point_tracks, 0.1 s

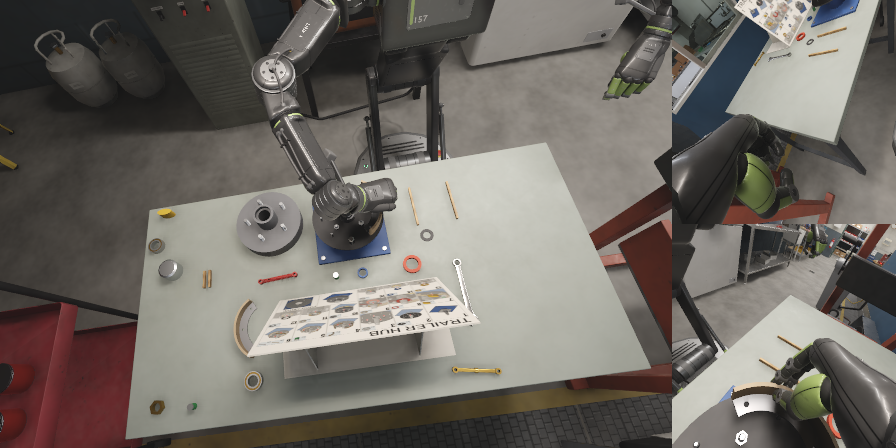R 107 -72 883, 11 11 99, 95 -31 -7, 0, tips 15 40 123, 24 52 126, 6 53 125, -10 43 56, -22 42 51. L 693 -335 877, 12 39 91, 54 -80 28, 8, tips 18 -31 106, 18 -63 108, 7 -43 74, -10 -40 66, -22 -39 60. Base. Camera 1761, -11 -40 -91
0: (377.4, 184.8, 0.765)
1: (372.9, 196.4, 0.884)
2: (380.4, 193.9, 0.883)
3: (0.015, 0.040, 0.123)
4: (0.024, 0.052, 0.126)
5: (0.006, 0.053, 0.125)
6: (-0.010, 0.043, 0.056)
7: (-0.022, 0.042, 0.051)
10: (639.2, 51.9, 0.768)
11: (608.7, 88.1, 0.881)
12: (605.2, 95.6, 0.873)
13: (0.018, -0.031, 0.106)
14: (0.018, -0.063, 0.108)
15: (0.007, -0.043, 0.074)
16: (-0.010, -0.040, 0.066)
17: (-0.022, -0.039, 0.060)
base: (0.000, 0.000, 0.000)

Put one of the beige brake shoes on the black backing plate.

0: (376.3, 183.9, 0.765)
1: (371.9, 195.9, 0.884)
2: (379.3, 193.4, 0.883)
3: (0.026, 0.087, 0.090)
4: (0.016, 0.024, 0.109)
5: (0.004, 0.030, 0.108)
10: (639.2, 51.8, 0.768)
11: (608.6, 88.0, 0.881)
12: (605.2, 95.5, 0.873)
14: (0.018, -0.063, 0.107)
17: (-0.021, -0.039, 0.059)
